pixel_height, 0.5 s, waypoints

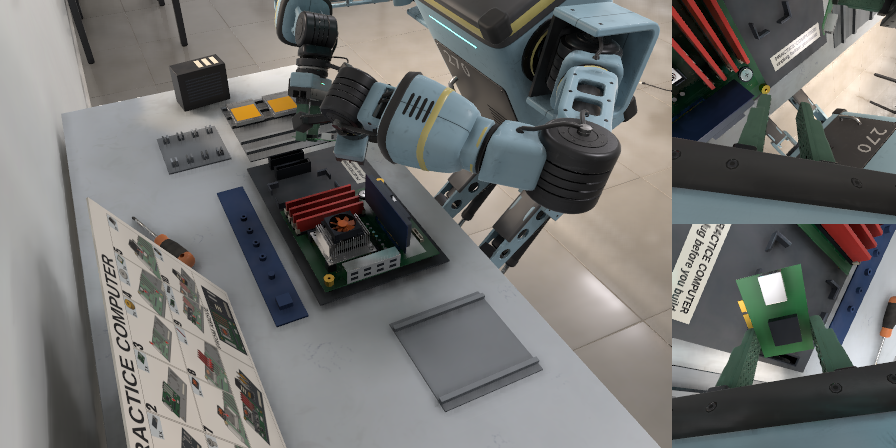R -71 640 998, -11 84 -53, -33 -53 -78, 51. L 31 570 852, 8 79 61, 21 -61 76, 28. Base. Camera 732, -1 66 75, 100 2 0

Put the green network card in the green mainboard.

R317140096488482508493 L352140164511483492499
